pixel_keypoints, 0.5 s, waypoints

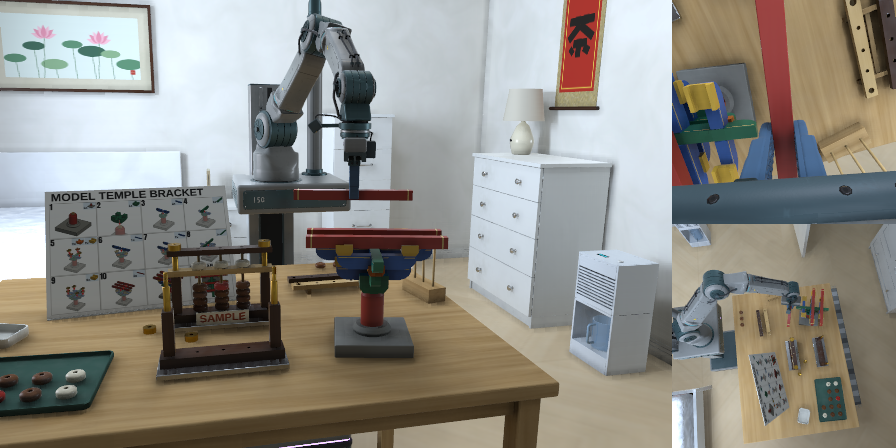R 39 -69 1216, -1 98 21, 1 -21 98, 17. Base. Camera 1217, 1 -98 -20

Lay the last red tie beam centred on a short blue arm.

R535385431534474433534470430 B500500500
